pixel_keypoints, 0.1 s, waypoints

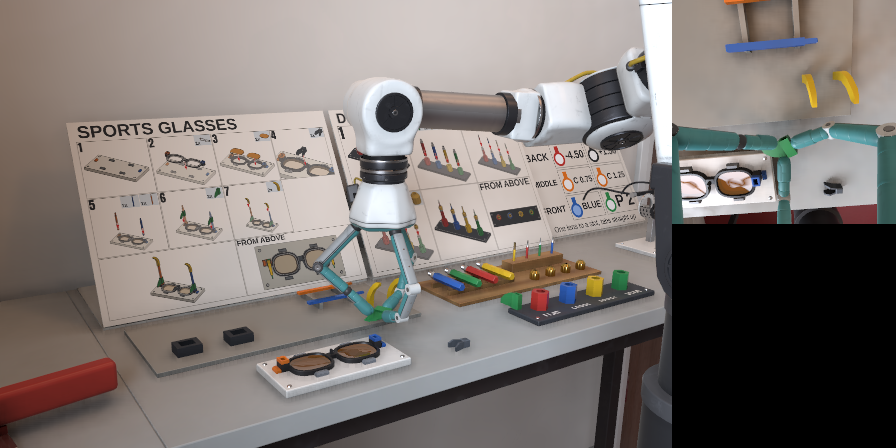R 59 142 929, 0 97 24, 100 2 -8, 19, tips 0 -15 166, 14 8 167, -14 8 167. Camera 369, 0 -97 -24

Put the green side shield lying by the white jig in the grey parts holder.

R483508484475642477491638491t500502499i498499499m503498499
